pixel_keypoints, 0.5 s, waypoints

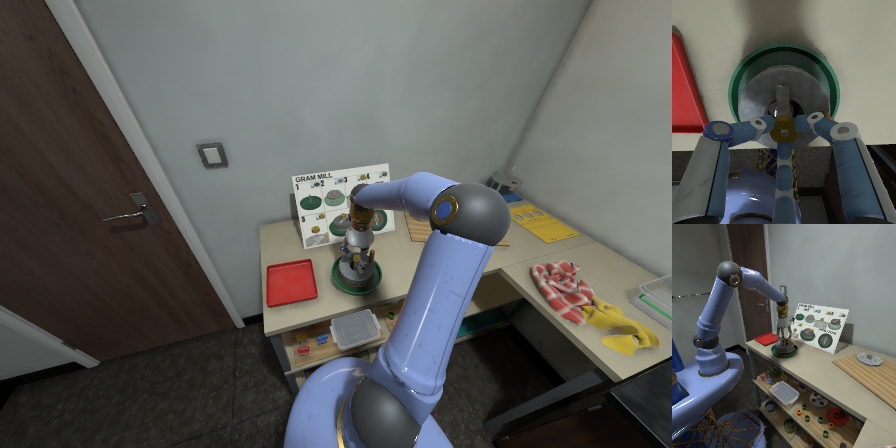R 75 120 773, 0 77 64, 96 18 -21, 23, tips 0 -20 144, 17 11 144, -16 10 144. Base. Camera 682, 0 -77 -64

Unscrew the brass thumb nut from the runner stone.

R523511499514550491529549507t500531479i464475467m537479467 B500500500
